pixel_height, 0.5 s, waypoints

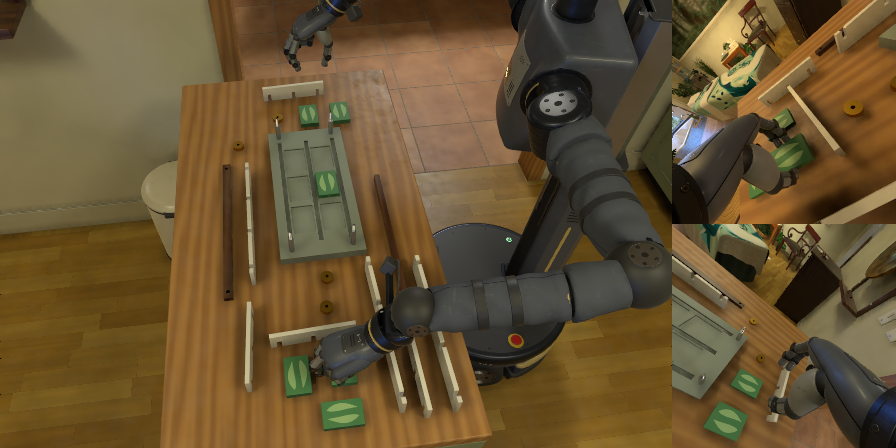R -60 776 1080, 0 100 0, -99 0 -14, 48, tips 15 15 124, 24 78 125, 6 78 125, -10 41 65, -22 39 60. L 11 903 387, 0 100 0, 99 0 13, 40, tips 15 -20 124, 24 -75 125, 6 -75 125, -10 -43 57, -22 -42 51. Base. Camera 930, 0 79 61, 100 0 0

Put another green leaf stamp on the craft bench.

R310062153500500500499t500500500i500500500m500500500r500500500l500500500 L341366018500500500485t501483496i499509498m500509498r500501500l500500500 B500500500
